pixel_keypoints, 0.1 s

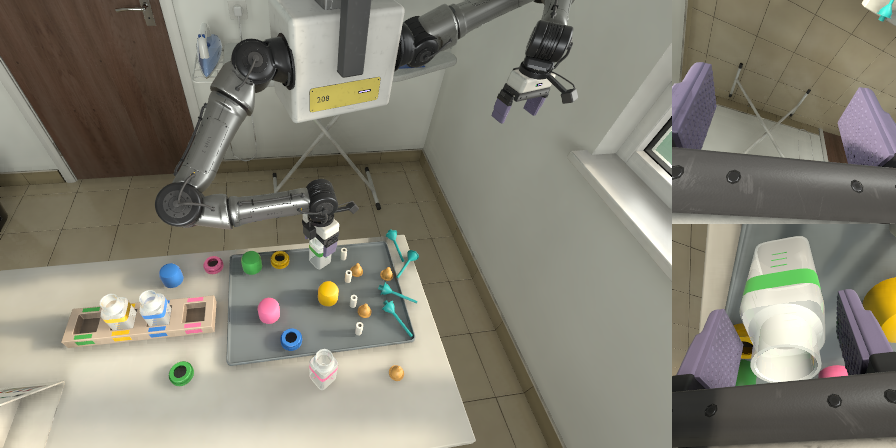R -45 50 1067, -5 65 75, 65 59 -47, 72. L 451 -282 952, -5 65 76, -92 27 -30, 94. Base. Camera 940, 5 -65 -76

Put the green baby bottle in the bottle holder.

R484486509476518502491539514 L699262500 B500500500
